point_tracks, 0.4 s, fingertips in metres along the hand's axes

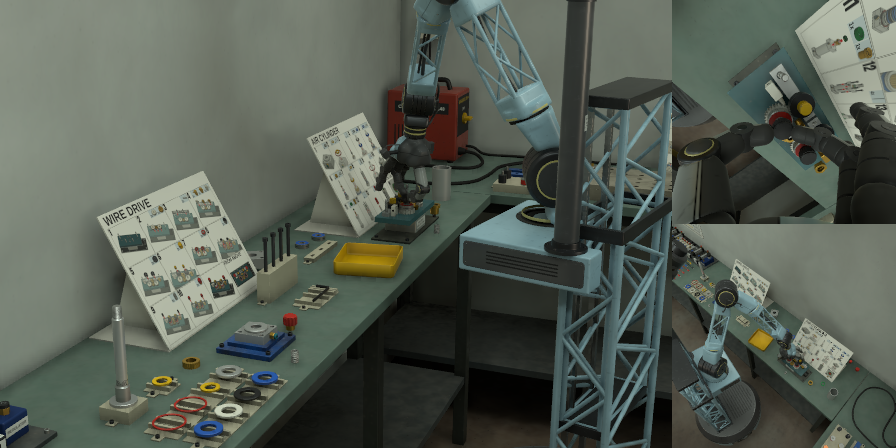R 192 -75 2725, -8 90 42, -48 -41 78, 20, tips 0 -24 157, 30 95 176, 0 19 161, -30 94 176. Base. Camera 809, -1 -96 -28
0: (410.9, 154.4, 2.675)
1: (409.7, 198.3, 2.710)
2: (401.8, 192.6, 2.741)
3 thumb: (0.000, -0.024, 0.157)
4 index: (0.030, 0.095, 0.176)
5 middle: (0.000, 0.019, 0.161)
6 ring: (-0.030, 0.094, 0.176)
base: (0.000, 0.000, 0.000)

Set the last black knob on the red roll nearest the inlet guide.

0: (406.2, 154.8, 2.674)
1: (405.5, 197.6, 2.716)
2: (406.4, 193.7, 2.738)
3 thumb: (0.000, -0.016, 0.153)
5 middle: (0.000, 0.006, 0.154)
